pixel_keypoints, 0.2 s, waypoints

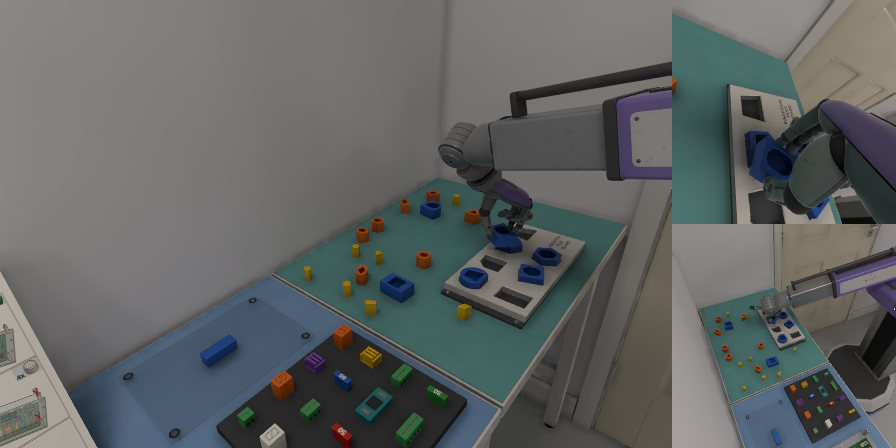R 349 10 892, 7 87 49, 98 -14 11, 34, tips 15 22 122, 23 71 123, 6 72 123, -8 28 66, -17 31 57. Base. Camera 1272, -6 -88 -47

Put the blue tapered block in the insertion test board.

R677420524661499527680498515t502525491i499486497m500488496r500500499l501500501 B500500500
